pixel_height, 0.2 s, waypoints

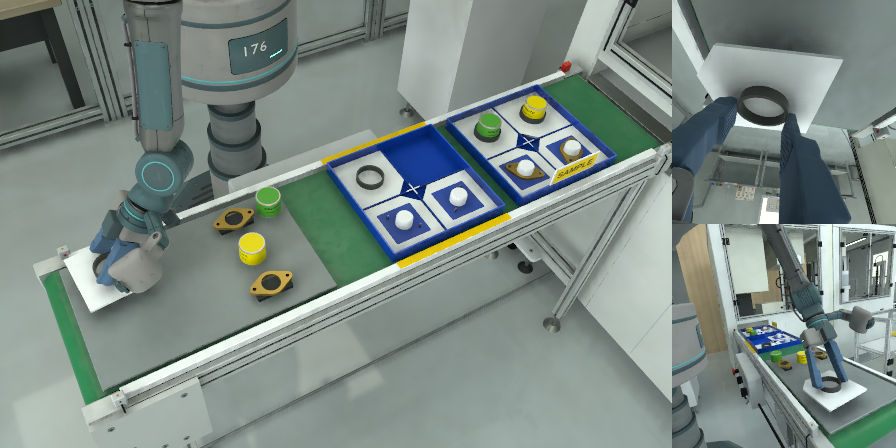R -354 962 641, -49 83 -28, 41 -7 -91, 56. Camera 1030, 3 78 62, 100 -4 0

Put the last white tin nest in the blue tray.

R125263080500484500487
